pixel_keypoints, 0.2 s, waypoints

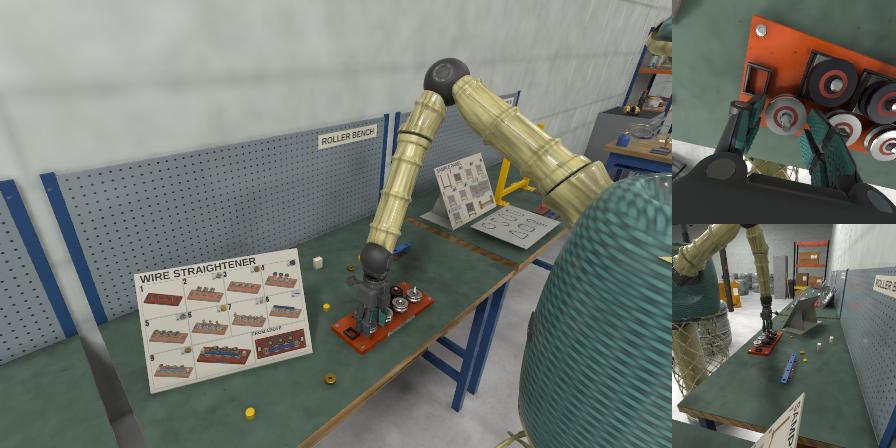R 103 291 1062, -2 88 47, 75 -30 59, 56. Base. Camera 808, 2 -89 -46

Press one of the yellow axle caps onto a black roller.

R535584478524642479541624480 B500500500
